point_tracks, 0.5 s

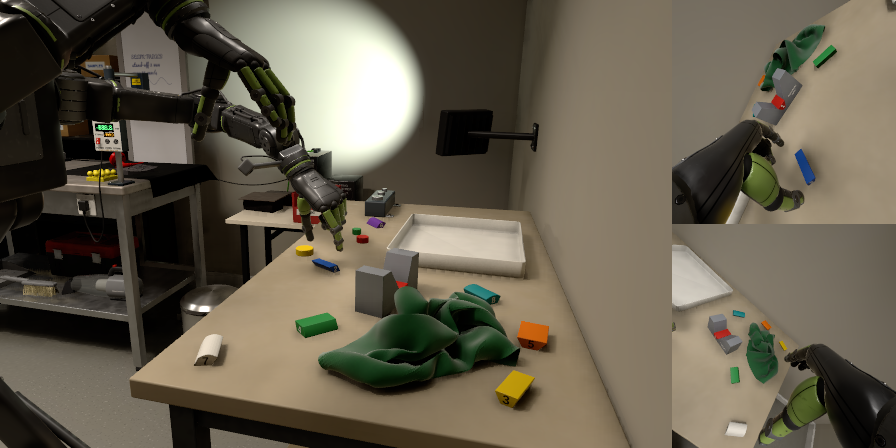R -120 -116 628, -1 97 26, 99 5 -16, 96, tips 15 -12 123, 21 106 124, 4 106 125, -13 107 122, -28 104 102. L -24 32 982, 15 91 39, -68 -19 70, 48, tips 15 -3 124, 15 -90 125, 6 -43 74, -10 -40 66, -21 -39 60. Base. Camera 346, 0 -97 -26
0: (236.7, 31.3, 0.597)
1: (198.1, 131.0, 0.637)
2: (285.3, 132.7, 0.619)
3: (0.015, -0.012, 0.123)
4: (0.021, 0.106, 0.124)
5: (0.004, 0.106, 0.125)
6: (-0.013, 0.107, 0.122)
7: (-0.028, 0.104, 0.102)
10: (313.1, 182.3, 0.935)
11: (311.9, 235.5, 1.006)
12: (334.8, 242.9, 0.958)
13: (0.015, -0.003, 0.124)
14: (0.015, -0.090, 0.125)
15: (0.006, -0.043, 0.074)
16: (-0.010, -0.040, 0.066)
17: (-0.021, -0.039, 0.060)
base: (0.000, 0.000, 0.000)

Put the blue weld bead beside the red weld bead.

0: (236.7, 31.4, 0.597)
1: (198.3, 131.2, 0.637)
2: (285.4, 132.8, 0.619)
10: (312.3, 186.9, 0.937)
11: (311.1, 239.7, 1.007)
12: (334.0, 247.3, 0.959)
